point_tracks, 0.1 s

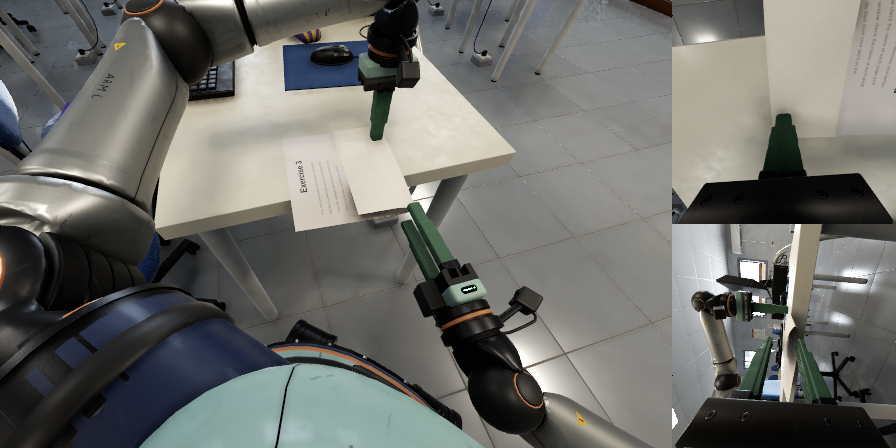R 114 -6 404, -27 -80 54, -1 56 83, 34. L 77 -174 516, -1 55 84, -97 22 -15, 0. Camera 1083, 0 -56 -83
0: (451.3, 294.5, 0.339)
1: (416.0, 207.9, 0.382)
2: (407.2, 228.6, 0.426)
10: (386.0, 67.0, 0.415)
11: (370.7, 132.7, 0.514)
12: (380.6, 131.0, 0.517)

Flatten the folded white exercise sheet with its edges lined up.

0: (463.2, 294.7, 0.348)
1: (427.8, 209.3, 0.389)
2: (417.3, 230.6, 0.437)
10: (385.2, 70.0, 0.420)
11: (369.7, 134.5, 0.519)
12: (379.6, 132.8, 0.522)
